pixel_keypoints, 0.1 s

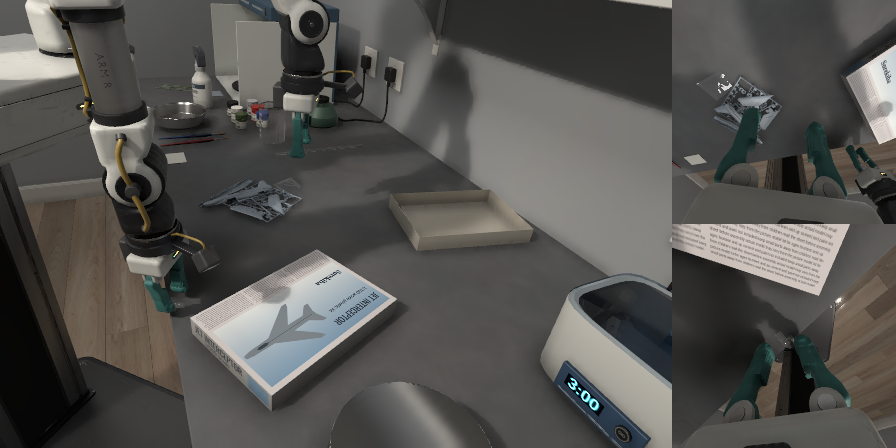R -232 97 624, -1 81 59, -21 58 -79, 24. L -60 -140 762, -7 85 53, -11 52 -85, 51. Camera 1215, 7 -85 -53

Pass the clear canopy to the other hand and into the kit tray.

R311500494351583499319619496 L466271500
